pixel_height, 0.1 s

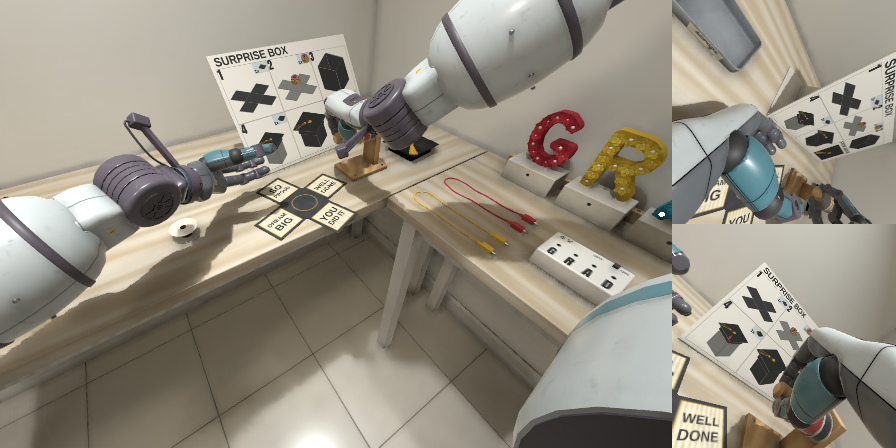R 11 320 648, -5 84 55, -48 -50 72, 9, tips 22 39 153, 25 79 155, 9 56 78. L -159 315 540, 82 0 57, 40 -70 -59, 78, tips 22 -9 153, 30 -107 154, 5 -108 154. Camera 437, 0 69 73, 100 0 0

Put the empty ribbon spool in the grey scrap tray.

R340136116500500500491t504527491i503474490m500500500 L261157121500500500499t500500500i500500500
